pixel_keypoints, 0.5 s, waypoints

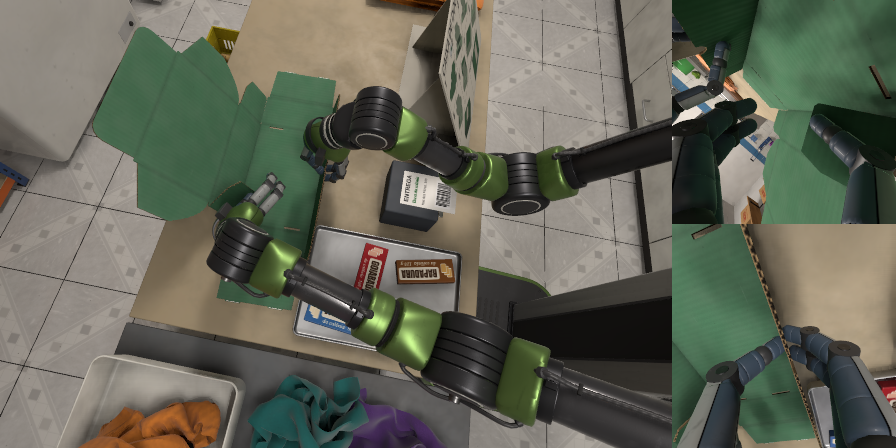R -27 -115 754, -10 32 94, 93 36 -3, 0, tips 0 -6 144, 12 6 146, -12 10 146. L -151 -67 710, 17 -59 79, -78 41 48, 53, tips 0 35 145, 12 -35 146, -12 -35 147. Base. Camera 727, 5 -34 -94

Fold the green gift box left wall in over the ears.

R491375505481417505492423504t500519490i500484491m500477488 L400503501412463503437437499t500501501i500501500m500501500 B500500500
